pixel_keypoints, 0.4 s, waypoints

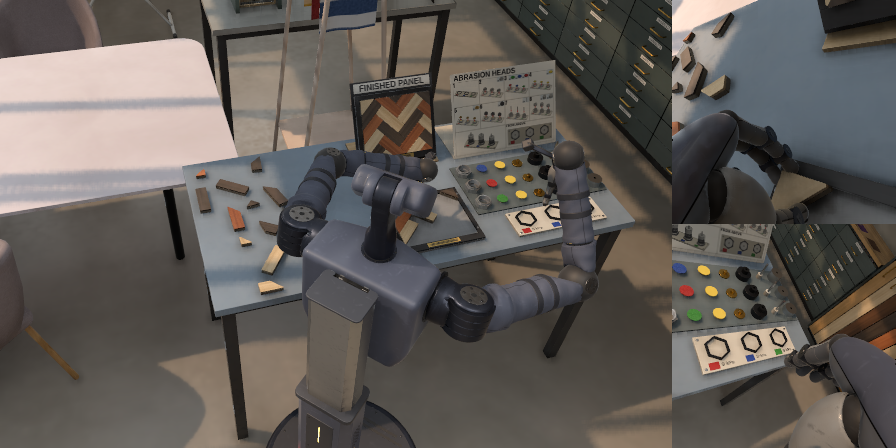R 581 -93 1757, -5 69 72, 52 -59 61, 96, tips 15 -12 123, 21 106 124, 4 106 125, -13 107 122, -28 104 102. L 177 -74 2168, -5 70 72, 89 36 -29, 24, tips 16 -27 124, 24 -66 125, 6 -66 126, -10 -43 56, -22 -42 50. Base. Camera 1530, 5 -69 -72

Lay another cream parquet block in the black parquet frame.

R728395500t500500500 L556425501556468502548464500t499488497i499505499m500506497r500501501l500500501 B500500500
